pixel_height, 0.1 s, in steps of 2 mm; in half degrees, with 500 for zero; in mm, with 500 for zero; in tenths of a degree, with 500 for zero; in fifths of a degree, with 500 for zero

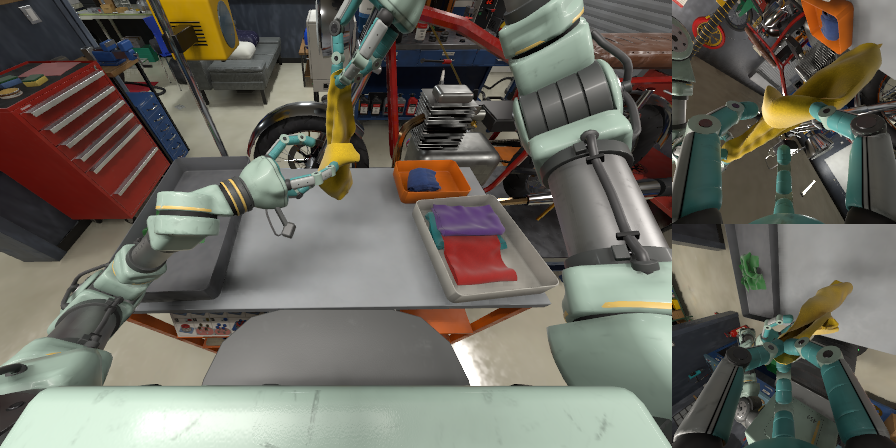R 10 136 400, -55 84 -1, 74 47 -48, 1, tips 0 -7 146, 7 3 145, -9 5 146. L -34 275 363, 77 8 63, -17 98 8, 67, tips 0 41 147, 36 -21 147, -36 -21 147. Base. Head 0 52. Camera 1486, 0 79 61, 100 0 0

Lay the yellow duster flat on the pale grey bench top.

R341075675500500500499t500505498i496498497m506497496 L320163605500500500501t500500500i500500500m500500500 E500500
